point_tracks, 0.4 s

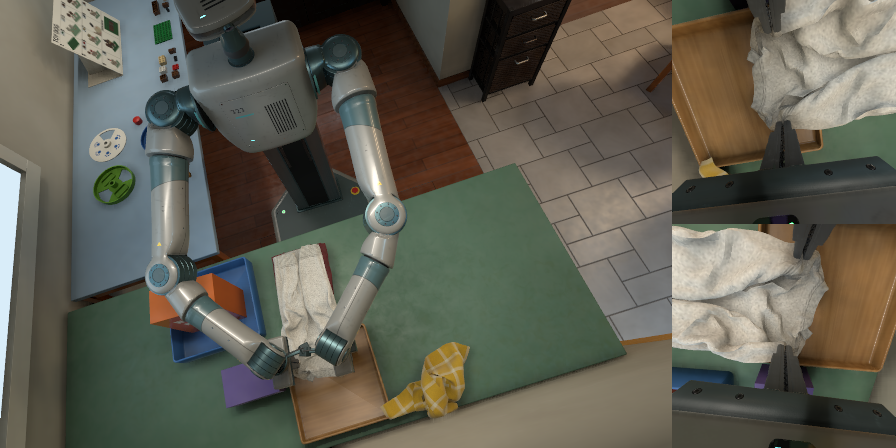R -127 428 1132, 16 38 91, 22 89 -41, 2. L 32 389 1123, 15 37 92, -23 -89 40, 3. Base. Camera 1244, -16 -37 -91
0: (282.3, 361.5, 1.022)
1: (293.0, 359.2, 1.136)
2: (294.3, 366.8, 1.127)
10: (340.0, 348.9, 1.013)
11: (344.7, 347.4, 1.127)
12: (346.5, 355.2, 1.118)
base: (0.000, 0.000, 0.000)

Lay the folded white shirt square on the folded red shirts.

0: (290.0, 363.1, 1.017)
1: (300.1, 361.1, 1.130)
2: (301.3, 367.9, 1.122)
10: (333.6, 353.6, 1.010)
11: (339.1, 352.4, 1.124)
12: (340.7, 359.2, 1.116)
